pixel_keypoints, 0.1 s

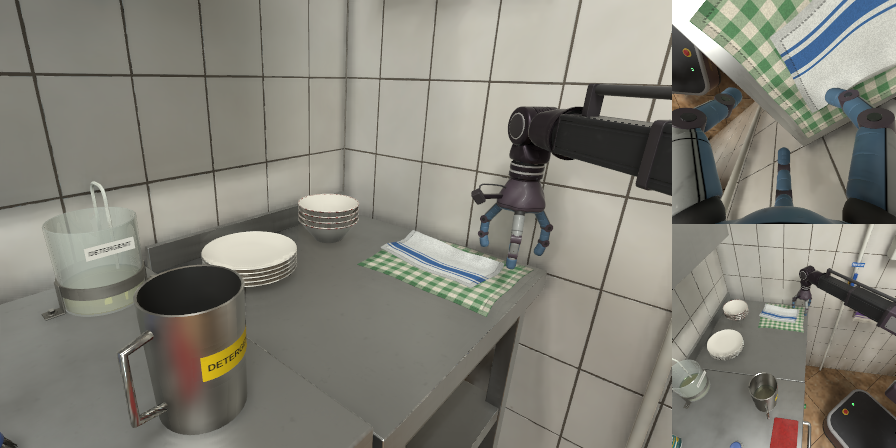R 356 52 822, -2 94 35, 38 -32 87, 103, tips 0 -60 147, 51 30 148, -51 29 147. Camera 1254, 2 -94 -35

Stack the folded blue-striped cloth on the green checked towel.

R690458465689572439671524489t500484499i516509499m484509499
